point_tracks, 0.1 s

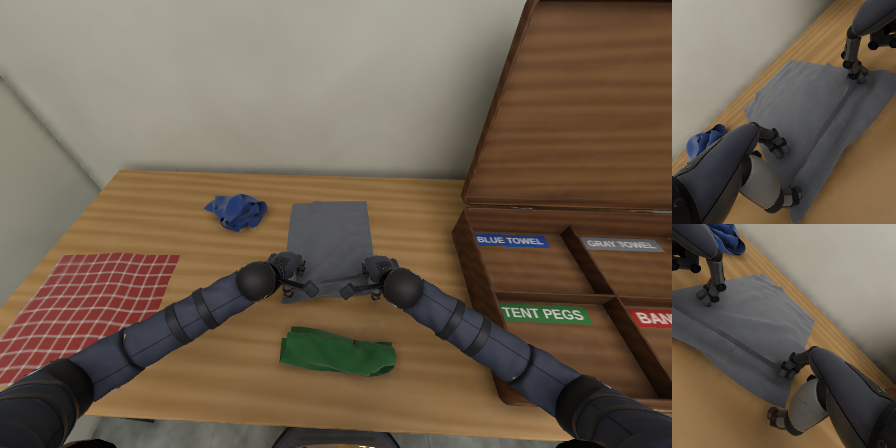R 93 160 721, -1 62 78, -13 -78 61, 47, tips 15 16 124, 24 75 125, 6 81 125, -10 40 66, -21 39 59. L -109 152 727, 2 63 78, -22 76 -61, 47, tips 16 -12 124, 24 -74 125, 6 -74 125, -10 -40 66, -22 -39 60. Base. Head 0 50. Camera 671, 0 -64 -77
0: (376.6, 260.5, 0.627)
1: (373.3, 295.8, 0.701)
2: (367.9, 272.6, 0.742)
3: (0.015, 0.016, 0.124)
4: (0.024, 0.075, 0.125)
5: (0.006, 0.081, 0.125)
6: (-0.010, 0.040, 0.066)
7: (-0.021, 0.039, 0.059)
10: (286.7, 256.4, 0.633)
11: (289.7, 292.1, 0.706)
12: (297.6, 269.4, 0.747)
13: (0.016, -0.012, 0.124)
14: (0.024, -0.074, 0.125)
15: (0.006, -0.074, 0.125)
16: (-0.010, -0.040, 0.066)
17: (-0.022, -0.039, 0.060)
base: (0.000, 0.000, 0.000)
head: (0.000, 0.872)

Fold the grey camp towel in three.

0: (376.6, 261.0, 0.630)
1: (373.6, 297.1, 0.702)
2: (368.0, 273.0, 0.745)
3: (0.015, 0.013, 0.124)
4: (0.023, 0.078, 0.125)
5: (0.006, 0.085, 0.126)
10: (286.4, 257.8, 0.636)
11: (288.8, 294.5, 0.707)
12: (297.6, 269.4, 0.752)
13: (0.014, -0.007, 0.124)
14: (0.024, -0.079, 0.125)
15: (0.006, -0.079, 0.125)
17: (-0.021, -0.039, 0.060)
head: (0.000, 0.875)
